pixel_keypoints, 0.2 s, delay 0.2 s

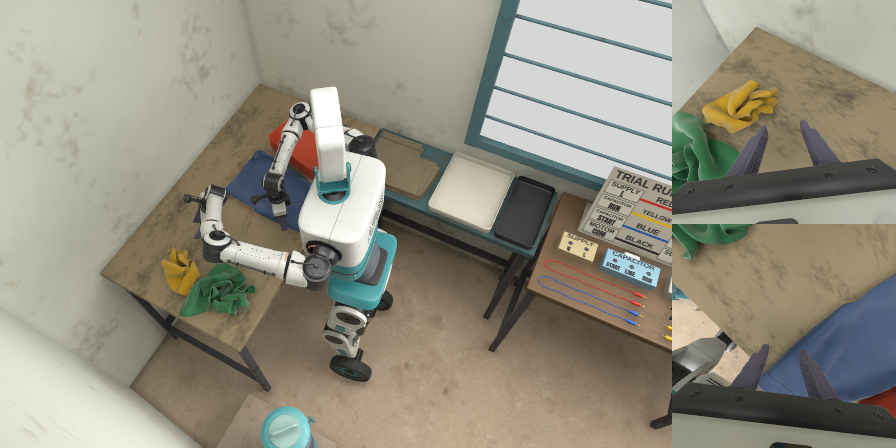R -210 -12 2005, 4 52 85, -20 -83 52, 56. L -541 17 1972, -46 47 75, -18 -88 44, 60. Base. Camera 2596, -4 -52 -85

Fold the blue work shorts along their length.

R442469500448506500445482500 L369482501360491501362518501 B498500527
